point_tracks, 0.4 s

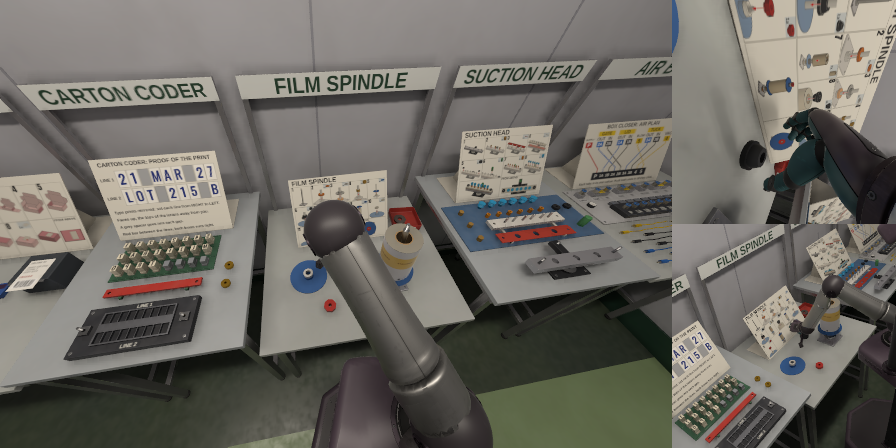R 78 72 929, 66 27 70, -36 -70 62, 77, tips 15 -3 125, 20 98 125, 4 80 121, -12 86 121, -27 91 108. Base. Head 13 48. Camera 826, 0 -67 -74
0: (334.7, 233.3, 0.846)
1: (358.9, 249.2, 0.899)
2: (349.2, 231.9, 0.959)
3: (0.015, -0.003, 0.125)
4: (0.020, 0.098, 0.125)
5: (0.004, 0.080, 0.121)
6: (-0.012, 0.086, 0.121)
7: (-0.027, 0.091, 0.108)
base: (0.000, 0.000, 0.000)
head: (0.224, 0.838)

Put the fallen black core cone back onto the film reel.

0: (334.7, 233.3, 0.846)
1: (358.6, 248.8, 0.901)
2: (349.4, 232.3, 0.958)
3: (0.015, -0.012, 0.123)
4: (0.015, 0.105, 0.124)
5: (0.006, 0.044, 0.078)
6: (-0.010, 0.040, 0.067)
7: (-0.022, 0.040, 0.063)
head: (0.222, 0.838)
